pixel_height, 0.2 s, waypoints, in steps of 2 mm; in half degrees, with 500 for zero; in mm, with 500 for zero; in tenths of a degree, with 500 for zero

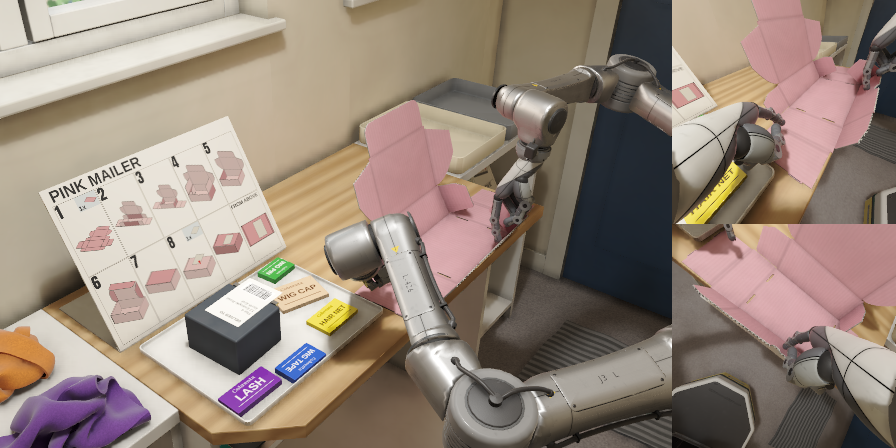R 390 707 1138, 43 83 -35, -68 55 48, 0, tips 27 86 102, 31 119 131, 5 43 70, -11 41 63. L 108 748 982, 47 88 9, 26 -3 -97, 0, tips 27 -85 102, 31 -119 131, 5 -43 69, -10 -40 63. Base. Camera 1591, 0 52 85, 100 0 0

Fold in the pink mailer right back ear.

R539230442500500500500t500500500i500500500m501500499r500500500 L393290424496495496500t500500500i500501500m500500500r500500500 B500500500
